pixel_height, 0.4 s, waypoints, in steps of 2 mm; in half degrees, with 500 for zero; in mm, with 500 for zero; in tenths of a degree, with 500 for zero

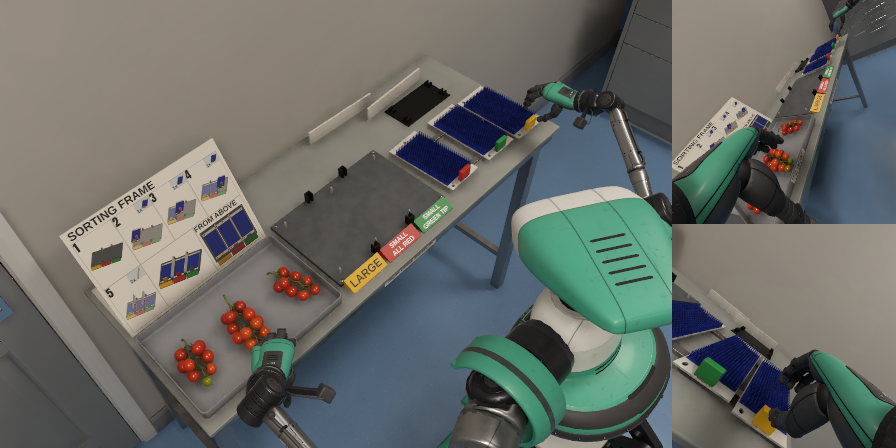R 505 1235 1391, -38 87 32, -65 -50 57, 36, tips 15 21 125, 21 73 125, 4 72 125, -12 73 122, -28 76 109. L -147 1123 551, 0 98 17, -2 17 -98, 96, tips 15 12 123, 21 -106 124, 4 -106 125, -13 -107 122, -28 -104 102. Base. Camera 2189, -4 78 63, 100 5 0

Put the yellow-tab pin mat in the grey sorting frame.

R529122450500502498501t500500500i500500500m500500500r500500500l500500500 L287370533 B500500500
